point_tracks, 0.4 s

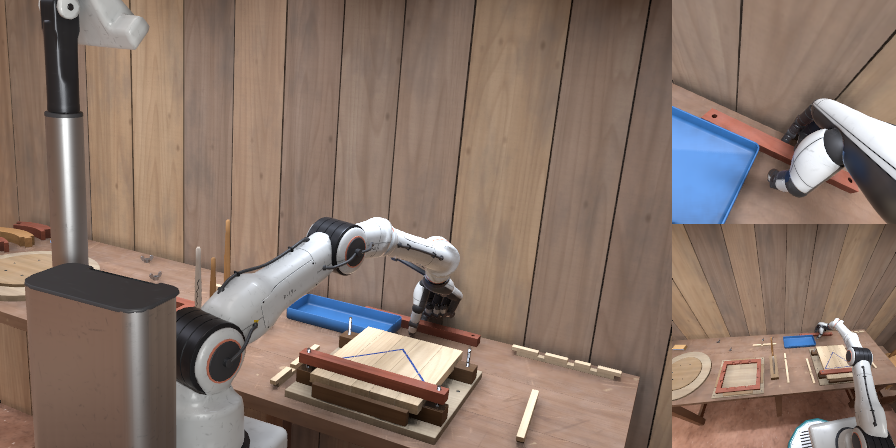R 227 273 1928, -27 89 37, 48 -21 85, 34, tips 21 28 176, 22 104 178, 9 61 105, -14 57 93, -30 55 84. Base. Camera 790, 6 -96 -27
0: (431.8, 284.9, 1.884)
1: (414.1, 325.8, 1.905)
2: (421.6, 319.4, 1.951)
3: (0.021, 0.028, 0.176)
4: (0.022, 0.104, 0.178)
5: (0.009, 0.061, 0.105)
6: (-0.014, 0.057, 0.093)
7: (-0.030, 0.055, 0.084)
base: (0.000, 0.000, 0.000)

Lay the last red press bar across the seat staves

0: (432.6, 284.3, 1.887)
1: (415.2, 324.6, 1.912)
2: (421.7, 318.9, 1.952)
3: (0.022, 0.035, 0.176)
5: (0.009, 0.061, 0.106)
6: (-0.014, 0.057, 0.094)
7: (-0.030, 0.055, 0.085)
